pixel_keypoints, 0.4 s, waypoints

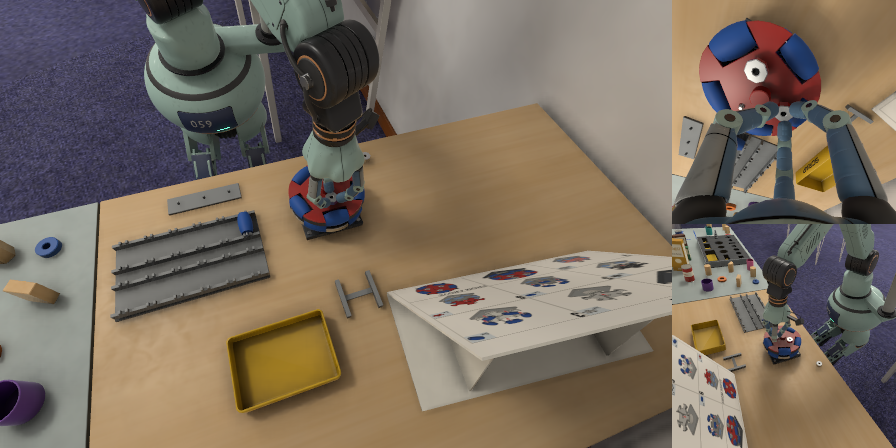R -7 -54 580, -3 50 87, 32 83 -46, 16, tips 0 -16 147, 13 8 147, -14 9 148. Base. Camera 572, 3 -50 -86

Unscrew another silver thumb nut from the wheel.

R497387504487453492503459515t500502499i500498499m502499499 B500500500
